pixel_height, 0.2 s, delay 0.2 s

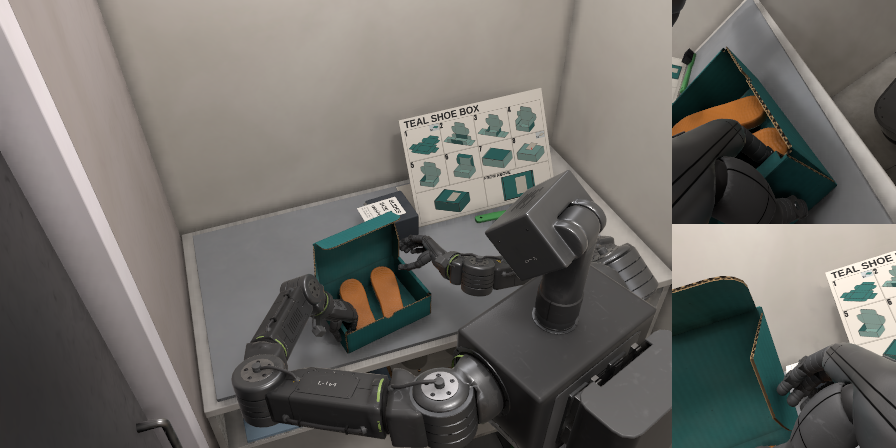R 63 1043 1033, -87 45 17, 8 -21 97, 45, tips 12 11 104, 17 69 105, 3 68 105, -11 68 102, -23 70 92. L -86 1160 901, -10 99 -3, -90 -10 -42, 3, tips 14 -29 104, 16 -44 104, 3 -44 104, -10 -46 101, -23 -46 91. Base. Camera 1203, -6 67 74, 100 9 0

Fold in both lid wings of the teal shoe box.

R393256160499503503498t500500500i500496500m500500500r500500500l500500500 L343338033499500500497t504465481i500518491m501508496r500499500l500500500 B500500500
